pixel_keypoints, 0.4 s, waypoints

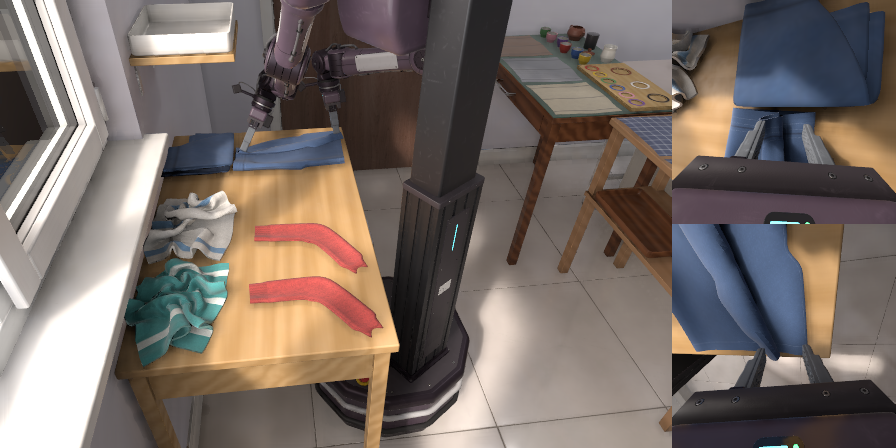R -3 -312 1608, 14 86 49, -11 -48 87, 49. L -276 -240 1522, -43 87 24, -11 -31 94, 50. Base. Camera 1577, 0 -77 -64

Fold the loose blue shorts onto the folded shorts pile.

R492292499498352509495335509 L424318500410366509408376505 B500500500
